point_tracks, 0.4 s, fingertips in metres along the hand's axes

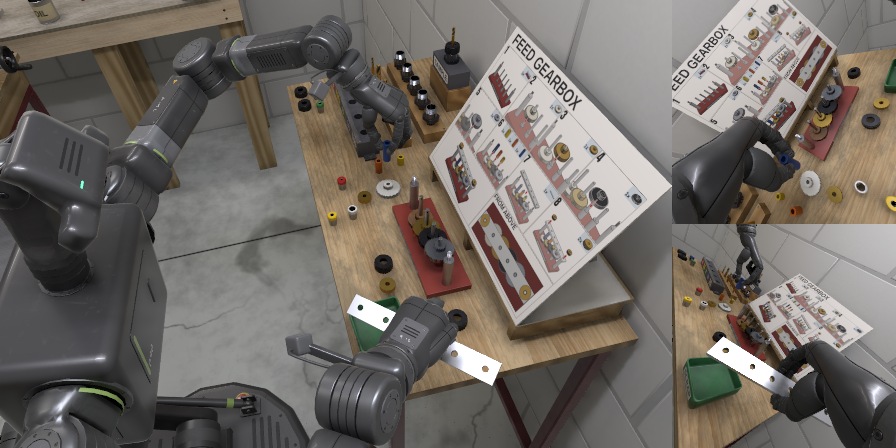R 119 158 709, 30 37 88, 47 -86 20, 26, tips 15 25 124, 24 66 126, 6 67 125, -10 43 56, -22 42 51. L 98 -152 965, 10 66 74, -94 -19 29, 7, tips 15 -35 124, 24 -55 126, 6 -57 125, -10 -43 56, -22 -42 51. Base. Camera 782, -10 -66 -74
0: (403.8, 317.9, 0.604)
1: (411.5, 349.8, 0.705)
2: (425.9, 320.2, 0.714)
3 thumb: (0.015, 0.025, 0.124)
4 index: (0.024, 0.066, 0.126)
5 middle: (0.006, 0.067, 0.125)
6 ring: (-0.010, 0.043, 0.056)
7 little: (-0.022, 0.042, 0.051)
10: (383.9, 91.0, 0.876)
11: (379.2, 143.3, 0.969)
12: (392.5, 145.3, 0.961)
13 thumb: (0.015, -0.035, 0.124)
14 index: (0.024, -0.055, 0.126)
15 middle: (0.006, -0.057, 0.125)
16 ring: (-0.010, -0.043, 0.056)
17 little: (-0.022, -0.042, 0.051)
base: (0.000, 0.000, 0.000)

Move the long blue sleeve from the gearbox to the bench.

0: (403.6, 317.7, 0.603)
1: (413.6, 344.7, 0.706)
2: (423.4, 324.6, 0.712)
3 thumb: (0.018, 0.050, 0.116)
4 index: (0.023, 0.054, 0.123)
5 middle: (0.006, 0.057, 0.122)
7 little: (-0.021, 0.042, 0.051)
10: (358.8, 76.1, 0.921)
11: (357.8, 127.8, 1.013)
12: (367.4, 128.9, 1.008)
13 thumb: (0.018, -0.046, 0.120)
14 index: (0.022, -0.048, 0.124)
15 middle: (0.006, -0.052, 0.123)
16 ring: (-0.010, -0.043, 0.055)
